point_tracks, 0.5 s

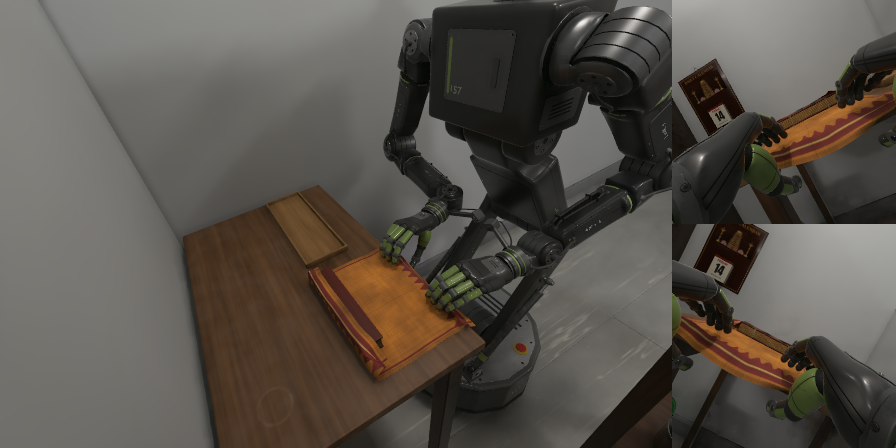R 164 91 762, -38 93 3, -71 -27 -65, 62, tips 15 8 124, 21 85 125, 4 85 125, -13 86 122, -27 88 109. L 226 155 664, -60 72 36, 71 27 65, 62, tips 15 -8 124, 21 -85 126, 4 -85 125, -13 -86 122, -28 -88 109. Base. Camera 549, -14 -79 -60
0: (421.2, 214.8, 0.758)
1: (411.6, 263.5, 0.789)
2: (392.2, 257.1, 0.735)
3: (0.015, 0.008, 0.124)
4: (0.021, 0.085, 0.125)
5: (0.004, 0.085, 0.125)
6: (-0.013, 0.086, 0.122)
7: (-0.027, 0.088, 0.109)
10: (484.9, 257.8, 0.621)
11: (450.7, 298.2, 0.691)
12: (431.5, 293.7, 0.638)
13: (0.015, -0.008, 0.124)
14: (0.021, -0.085, 0.126)
15: (0.004, -0.085, 0.125)
16: (-0.013, -0.086, 0.122)
17: (-0.028, -0.088, 0.109)
base: (0.000, 0.000, 0.000)

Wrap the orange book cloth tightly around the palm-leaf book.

0: (417.6, 217.3, 0.754)
1: (408.5, 266.3, 0.785)
2: (388.4, 260.2, 0.731)
4: (0.021, 0.086, 0.125)
5: (0.004, 0.086, 0.125)
7: (-0.027, 0.087, 0.109)
10: (480.1, 260.6, 0.618)
11: (446.3, 300.9, 0.689)
12: (426.6, 296.6, 0.635)
14: (0.021, -0.086, 0.126)
15: (0.004, -0.086, 0.125)
17: (-0.027, -0.088, 0.109)
